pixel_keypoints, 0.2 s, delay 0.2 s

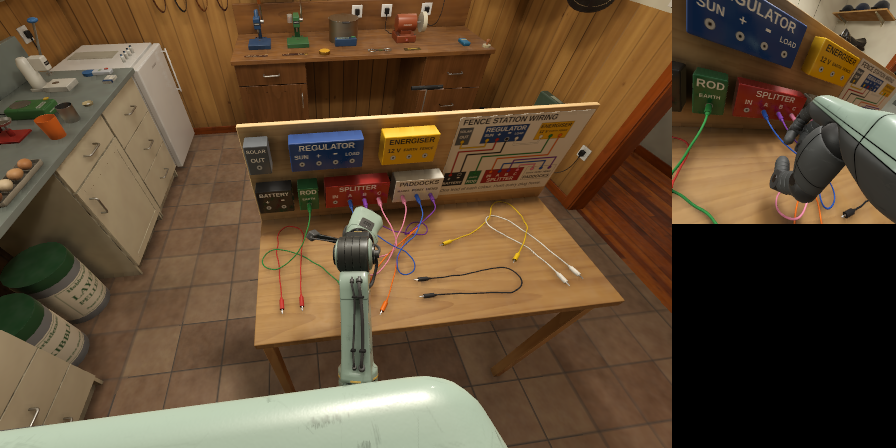R 47 30 847, -13 35 93, 46 -81 36, 11, tips 22 35 129, 23 78 131, 8 52 90, -14 49 80. Base. Head 83 48. Camera 792, 0 -67 -74

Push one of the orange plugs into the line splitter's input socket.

R530504500515539487518521496t500500500m500500500r500500500 B500500500
